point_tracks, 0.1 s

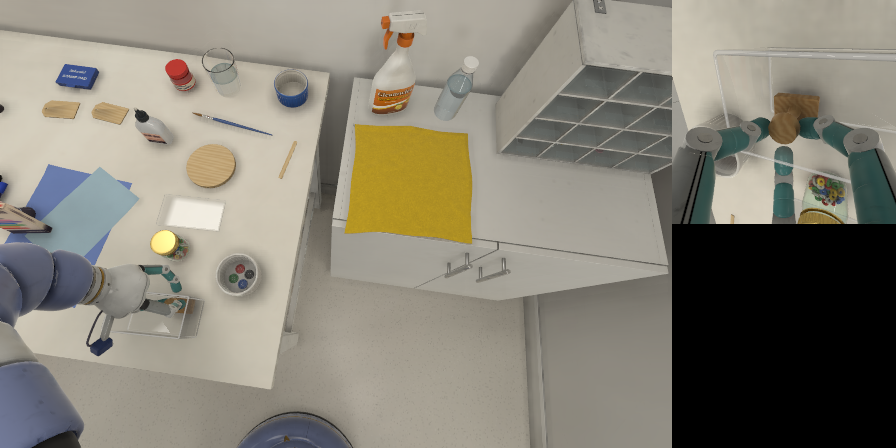R -328 148 626, 32 33 89, -77 -45 45, 24, tips 0 -21 146, 19 11 146, -15 9 145. Camera 710, 2 -31 -95
0: (114.8, 288.1, 0.519)
1: (177.6, 302.9, 0.616)
2: (165.7, 290.5, 0.636)
3: (0.000, -0.021, 0.146)
4: (0.019, 0.011, 0.146)
5: (-0.015, 0.009, 0.145)

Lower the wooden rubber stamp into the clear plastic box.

0: (114.8, 288.1, 0.519)
1: (177.3, 302.6, 0.616)
2: (166.0, 290.8, 0.635)
3: (0.000, -0.020, 0.146)
4: (0.018, 0.010, 0.146)
